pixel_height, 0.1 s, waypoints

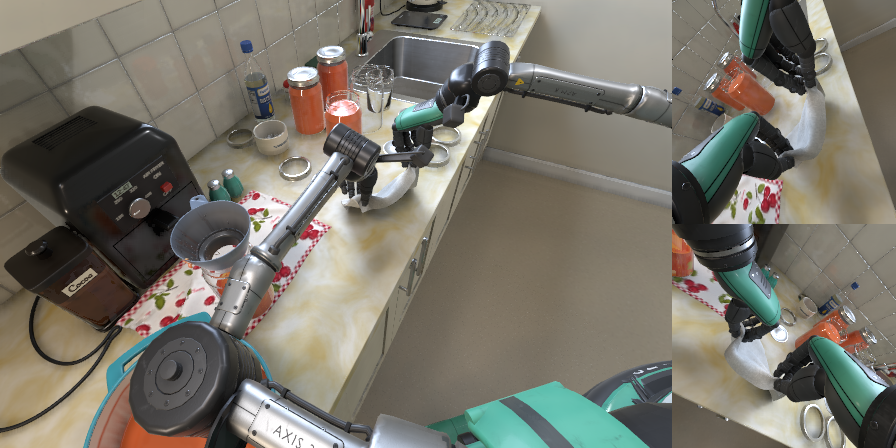R 118 433 532, 1 100 0, -86 1 51, 0, tips 15 37 125, 22 52 126, 4 51 125, -13 47 122, -28 49 109. L 26 477 480, 0 100 0, -9 0 -100, 2, tips 15 -36 125, 21 -52 126, 4 -53 126, -13 -48 122, -27 -49 109. Camera 576, -6 76 65, 100 7 0

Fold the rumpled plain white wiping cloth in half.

R409155153499498500500t502520493i498488495m501494497r500500500l500501500 L364191110500501499498t502480493i499510496m500506497r500500500l499499500
